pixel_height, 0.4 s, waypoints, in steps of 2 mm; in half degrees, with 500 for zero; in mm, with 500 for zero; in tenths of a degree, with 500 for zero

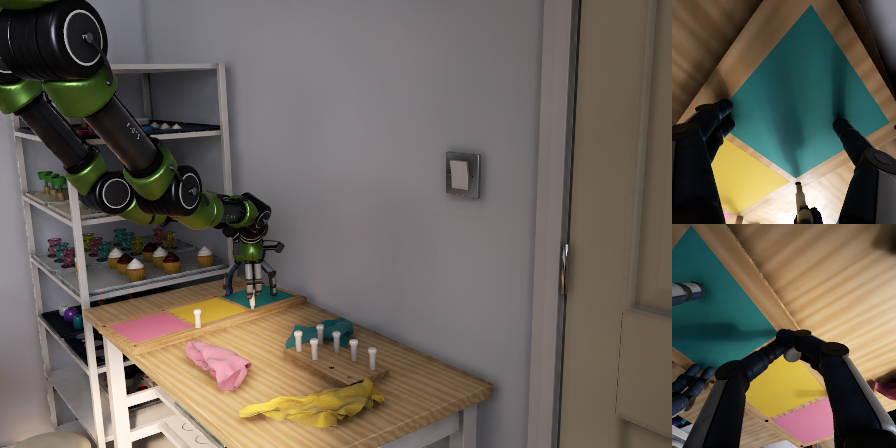R -229 532 1656, 0 100 0, 21 0 -98, 0, tips 0 -4 144, 12 1 144, -12 17 146. L -253 569 1775, -1 100 0, 99 1 -13, 110, tips 0 64 145, 12 -63 147, -12 -63 146. Base. Camera 1383, -1 21 98, 100 3 0

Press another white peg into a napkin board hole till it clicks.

R252291423500500500500t500517491i500489494m500480492 L250289407500500500501t500500500i500500500m500500500 B500500500
